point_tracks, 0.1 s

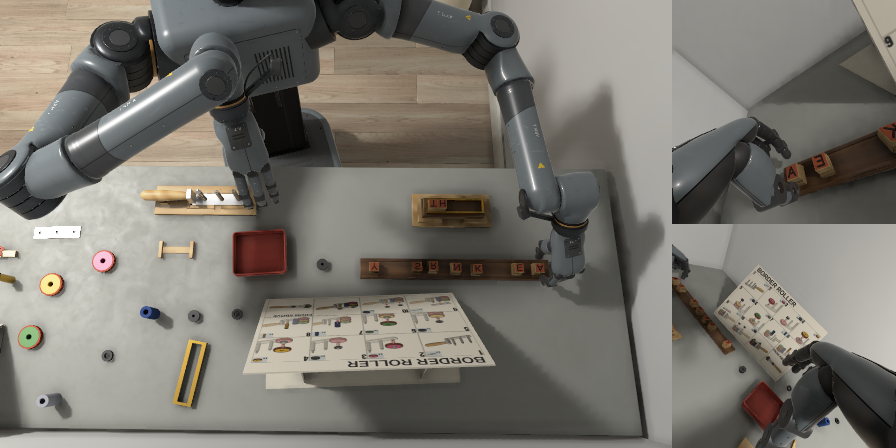R -137 -99 890, 1 26 97, 25 93 -25, 96, tips 17 -13 122, 29 106 123, 6 107 125, -18 107 121. L 457 94 1067, 1 26 96, -24 -94 26, 19, tips 17 -22 123, 26 -71 125, 6 -44 75, -13 -40 67. Base. Camera 1107, -1 -26 -97
0: (248.5, 141.1, 0.774)
1: (253.6, 140.5, 0.904)
2: (267.3, 198.0, 0.875)
3: (0.017, -0.013, 0.122)
4: (0.029, 0.106, 0.123)
5: (0.006, 0.107, 0.125)
6: (-0.018, 0.107, 0.121)
10: (568.1, 254.9, 0.951)
11: (540.1, 257.2, 1.072)
12: (546.3, 274.4, 1.062)
13: (0.017, -0.022, 0.123)
14: (0.026, -0.071, 0.125)
15: (0.006, -0.044, 0.075)
16: (-0.013, -0.040, 0.067)
base: (0.000, 0.000, 0.000)

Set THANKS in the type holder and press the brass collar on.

0: (248.5, 141.1, 0.774)
1: (253.6, 140.4, 0.904)
2: (267.3, 197.9, 0.875)
10: (566.6, 256.1, 0.959)
11: (539.1, 258.4, 1.080)
12: (545.4, 275.7, 1.070)
15: (0.006, -0.044, 0.074)
